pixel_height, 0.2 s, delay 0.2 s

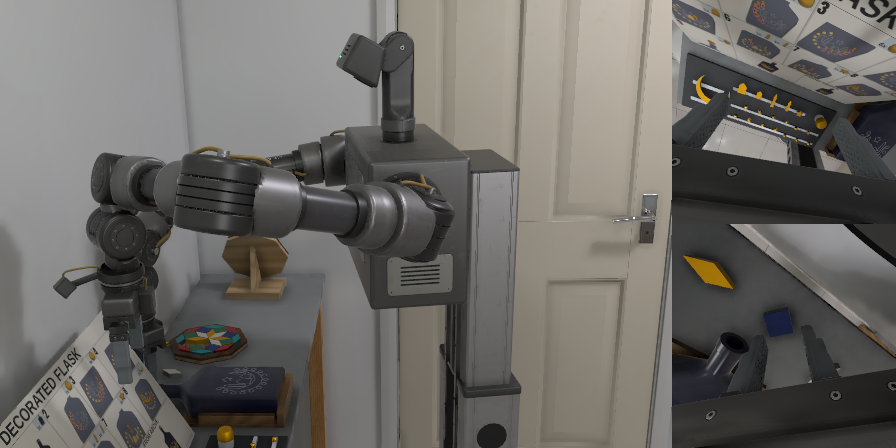R -422 763 1440, 0 100 0, -72 0 70, 36. L -338 544 1086, 0 100 0, -10 0 99, 110. Base. Camera 814, -1 29 96, 100 3 0

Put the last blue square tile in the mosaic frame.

R145376047500500500500 L130356270 B500500500
